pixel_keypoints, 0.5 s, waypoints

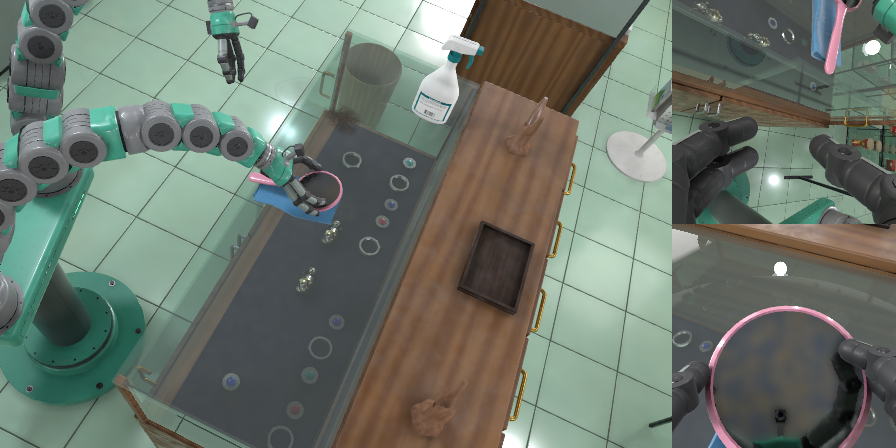R -44 -87 1300, 72 39 58, 2 82 -58, 98, tips 0 -60 145, 12 46 147, -12 65 146. L -253 -362 1356, 11 95 30, -13 31 -94, 35, tips 0 26 146, 12 -26 147, -12 -25 147. Camera 1134, 16 -51 -85

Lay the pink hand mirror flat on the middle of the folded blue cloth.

R441421521479429516479479524t500515501i500500500m500478502 L388201500393279500400277500t500500500i500500500m500499500
